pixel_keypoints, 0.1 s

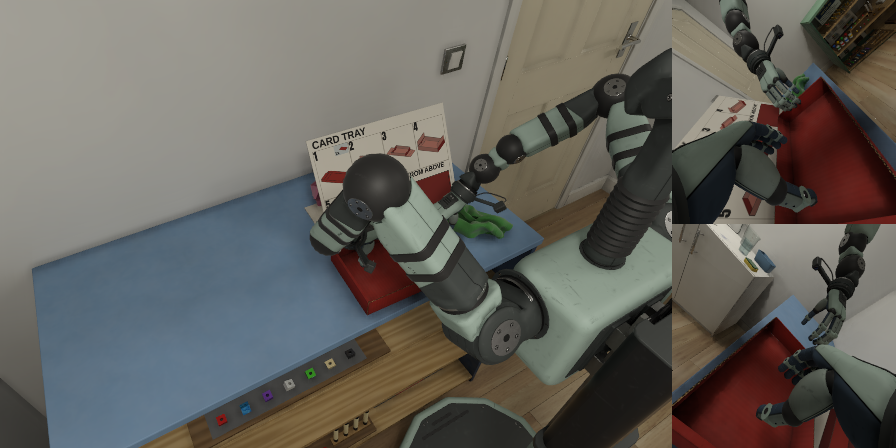R 252 33 1117, -9 77 63, -91 21 -37, 48, tips 12 9 105, 18 70 105, 3 70 105, -11 70 102. L 89 65 1048, 9 60 79, -66 63 -41, 68, tips 13 0 104, 18 -79 105, 4 -82 105, -10 -83 102. Base. Camera 911, 0 -71 -71

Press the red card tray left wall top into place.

R607467492606523491581530487t501497499i500502500m500502500r500503500 L528498507517561506541534500t500494500i500506500m499506500r500506500 B500500500
